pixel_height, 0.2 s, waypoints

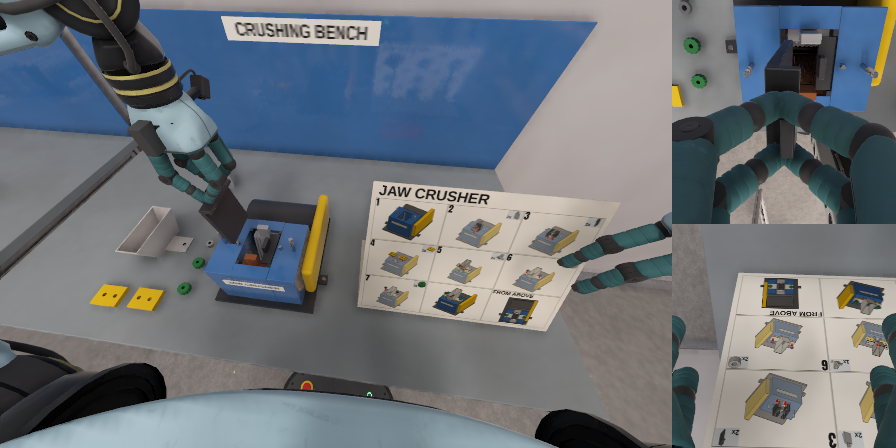R 387 276 123, 0 100 0, -100 0 9, 112, tips 19 -66 131, 19 66 131, -19 66 131, -19 -66 131. L -193 241 255, 0 100 0, 99 0 -13, 0, tips 20 2 127, 19 -5 129, -19 -5 129, -19 5 130. Camera 547, 0 80 61, 100 0 0

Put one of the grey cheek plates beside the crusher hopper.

R630276271500500500500t500500500i500500500m500500500r500500500 L186181310500500500501t499486491i500529479m500528480r500471479
